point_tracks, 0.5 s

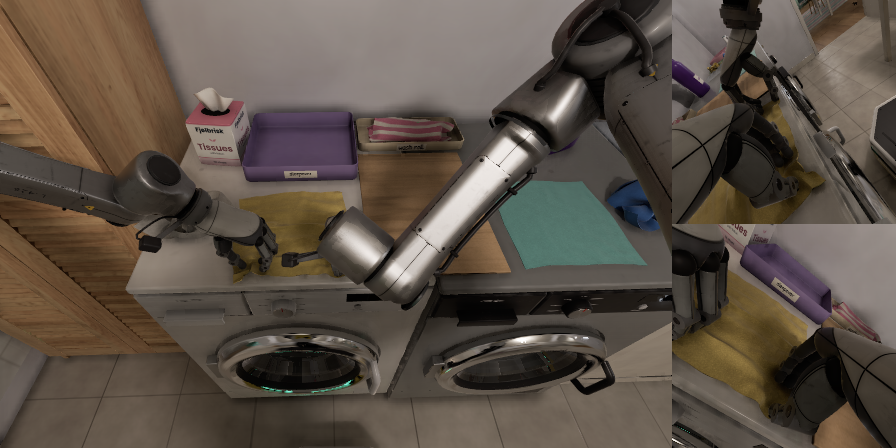R 3 72 641, 0 64 77, -2 -77 64, 27, tips 15 29 134, 25 71 135, 6 73 135, -11 71 131. L -165 77 636, 2 66 75, -100 6 -2, 23, tips 15 -32 134, 25 -72 135, 6 -69 135, -11 -69 131. Base. Head 0 49. Camera 547, 0 -66 -75
0: (336.9, 220.3, 0.549)
1: (336.6, 270.0, 0.626)
2: (336.1, 249.7, 0.656)
3: (0.015, 0.029, 0.134)
4: (0.025, 0.071, 0.135)
5: (0.006, 0.073, 0.135)
6: (-0.011, 0.071, 0.131)
10: (235.0, 222.1, 0.546)
11: (239.7, 263.1, 0.636)
12: (261.5, 261.8, 0.637)
13: (0.015, -0.032, 0.134)
14: (0.025, -0.072, 0.135)
15: (0.006, -0.069, 0.135)
16: (-0.011, -0.069, 0.131)
base: (0.000, 0.000, 0.000)
head: (0.000, 0.851)

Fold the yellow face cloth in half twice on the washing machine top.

0: (336.8, 224.0, 0.547)
1: (336.8, 278.6, 0.616)
2: (336.0, 248.3, 0.661)
3: (0.012, 0.013, 0.135)
4: (0.025, 0.076, 0.135)
5: (0.007, 0.082, 0.135)
6: (-0.011, 0.077, 0.131)
10: (230.9, 223.6, 0.548)
11: (229.0, 264.8, 0.638)
12: (265.2, 262.7, 0.639)
13: (0.012, -0.011, 0.134)
14: (0.025, -0.080, 0.135)
15: (0.006, -0.080, 0.135)
16: (-0.011, -0.080, 0.131)
